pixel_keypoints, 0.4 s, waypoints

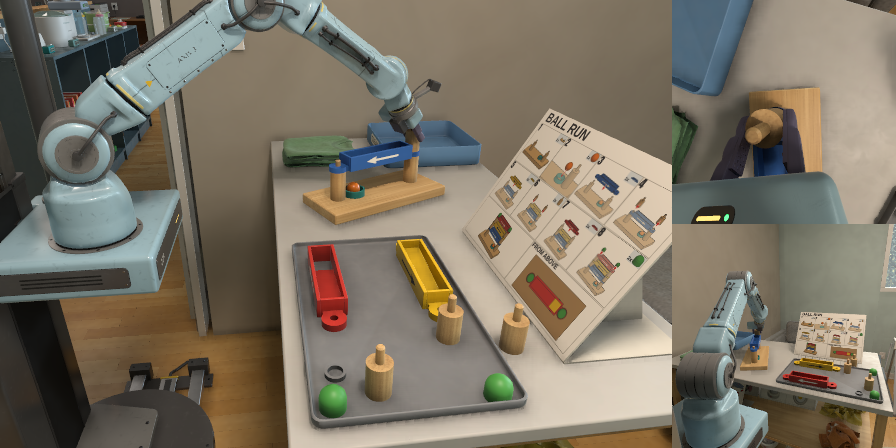R 201 -215 1224, 47 53 70, 64 34 -69, 34. Base. Camera 496, 0 -90 -44

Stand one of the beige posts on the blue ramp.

R562316500578366491584369510 B500500500
